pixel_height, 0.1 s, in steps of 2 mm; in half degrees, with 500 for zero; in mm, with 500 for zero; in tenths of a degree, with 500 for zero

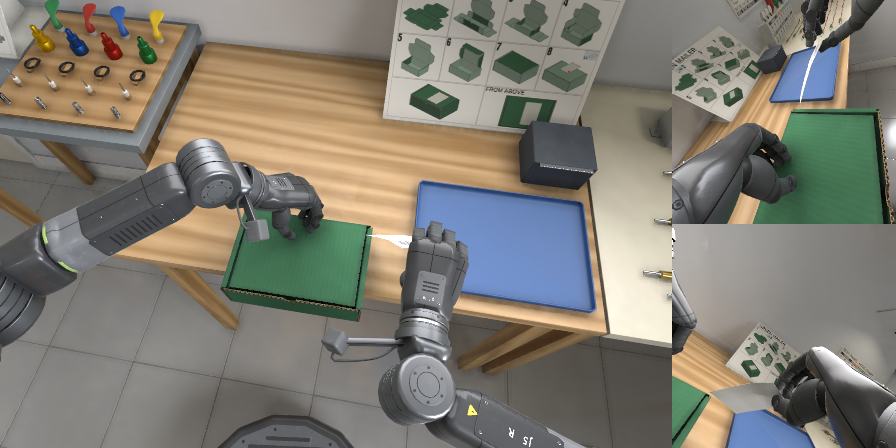R 120 555 254, 18 70 69, 16 -71 68, 7, tips 17 34 124, 21 56 125, 4 56 125, -12 51 120, -27 55 109. L -72 638 321, 3 99 -14, -85 -5 -52, 20, tips 15 -30 125, 21 -64 125, 4 -64 125, -12 -65 122, -28 -67 109. Base. Camera 1528, -1 89 46, 100 1 0

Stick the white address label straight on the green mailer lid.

R420243487500500500501t500500501i500500500m500500500r500500500l500500500 L299227448499500500504t500500500i500500500m500493503r500500500l500500500 B500500500
